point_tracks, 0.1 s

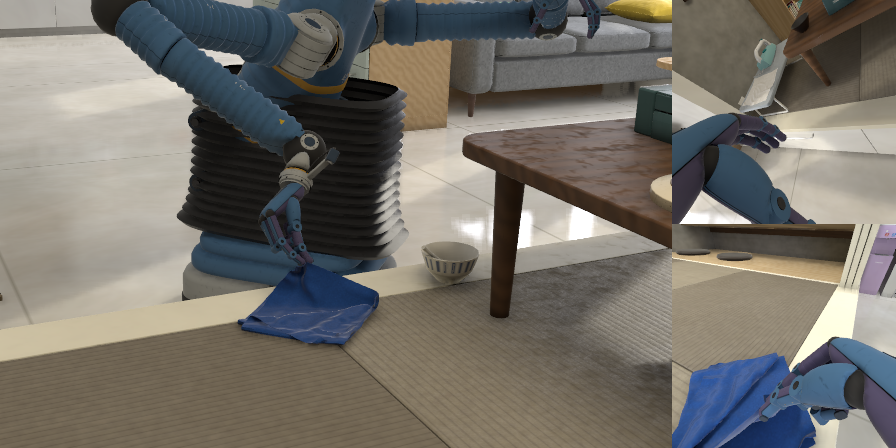R -65 64 1869, 35 91 -24, -85 20 -50, 0, tips 16 29 144, 16 43 143, 6 36 75, -9 34 61. L 543 -466 2426, -3 95 32, -94 -13 31, 116, tips 15 27 139, 23 -111 142, 6 -111 142, -10 -112 137. Camera 749, 2 -95 -32
0: (278.0, 199.1, 1.898)
1: (304.4, 256.1, 1.874)
2: (295.1, 258.4, 1.864)
3: (0.016, 0.029, 0.144)
4: (0.016, 0.043, 0.143)
5: (0.006, 0.036, 0.075)
6: (-0.009, 0.034, 0.061)
10: (565.2, -21.2, 2.388)
11: (531.9, 27.8, 2.447)
12: (589.1, 31.7, 2.405)
13: (0.015, 0.027, 0.139)
14: (0.023, -0.111, 0.142)
15: (0.006, -0.111, 0.142)
16: (-0.010, -0.112, 0.137)

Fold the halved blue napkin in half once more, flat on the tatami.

0: (275.0, 203.4, 1.914)
1: (302.7, 258.2, 1.883)
2: (293.5, 260.5, 1.873)
3: (0.016, 0.035, 0.144)
4: (0.017, 0.036, 0.140)
5: (0.007, 0.036, 0.072)
6: (-0.009, 0.033, 0.062)
10: (565.1, -21.4, 2.388)
11: (531.9, 27.6, 2.447)
12: (589.0, 31.6, 2.405)
